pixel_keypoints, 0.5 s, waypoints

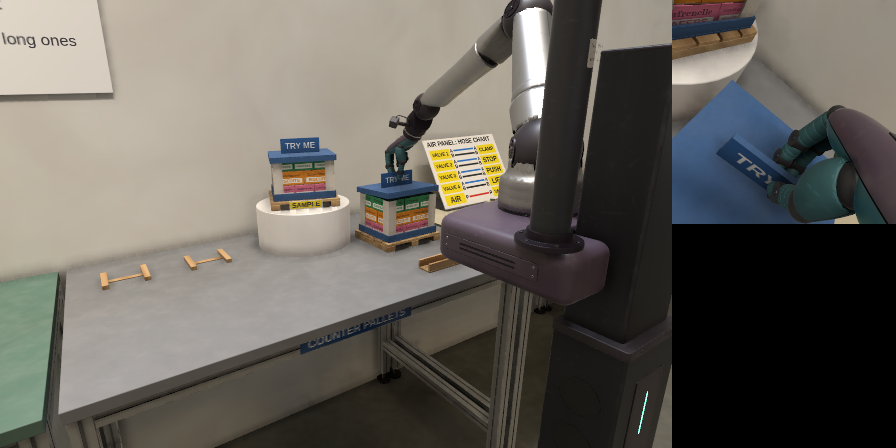R 192 -150 1328, 6 97 24, -58 -16 80, 0, tips 15 38 125, 23 54 125, 6 53 125, -10 43 56, -22 42 51. Base. Camera 1275, -3 -96 -29

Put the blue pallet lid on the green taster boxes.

R558373502560431504558430499t500524490i499488495m499486492r500499500l501499501 B500500500
